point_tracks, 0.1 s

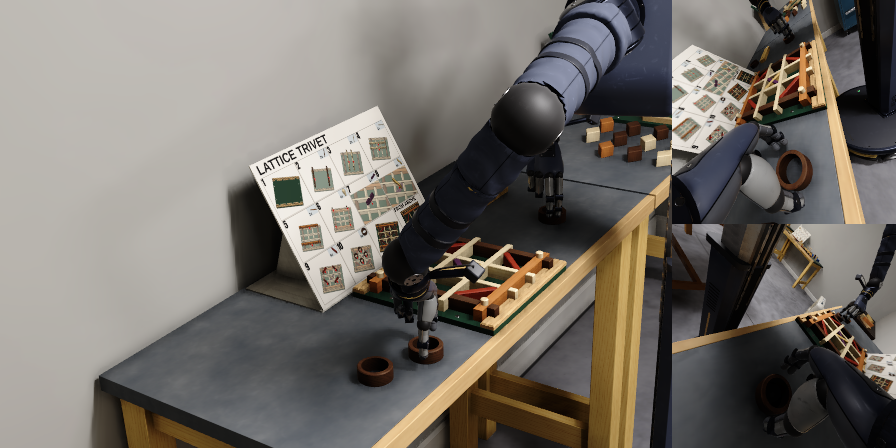R 472 -43 2137, 6 92 38, -16 38 -91, 73, tips 15 3 124, 23 91 125, 6 90 125, -10 40 66, -21 39 59. L 150 189 1645, 7 91 41, -16 42 -89, 73, tips 15 -3 124, 24 -91 125, 6 -91 125, -10 -40 66, -22 -39 60. Base. Camera 866, -6 -92 -39
0: (552.7, 150.9, 2.092)
1: (550.6, 195.7, 2.180)
2: (552.5, 211.2, 2.095)
3: (0.015, 0.003, 0.124)
4: (0.023, 0.091, 0.125)
5: (0.006, 0.090, 0.125)
6: (-0.010, 0.040, 0.066)
7: (-0.021, 0.039, 0.059)
10: (422.2, 272.3, 1.595)
11: (422.2, 350.7, 1.603)
12: (426.7, 322.0, 1.686)
13: (0.015, -0.003, 0.124)
14: (0.024, -0.091, 0.125)
15: (0.006, -0.091, 0.125)
16: (-0.010, -0.040, 0.066)
17: (-0.022, -0.039, 0.060)
base: (0.000, 0.000, 0.000)

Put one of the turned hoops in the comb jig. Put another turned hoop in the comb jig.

0: (552.6, 154.0, 2.095)
1: (550.5, 198.7, 2.182)
2: (552.4, 214.3, 2.098)
10: (422.3, 276.2, 1.598)
11: (422.2, 354.4, 1.606)
12: (426.7, 325.7, 1.689)
16: (-0.010, -0.040, 0.067)
17: (-0.021, -0.039, 0.060)
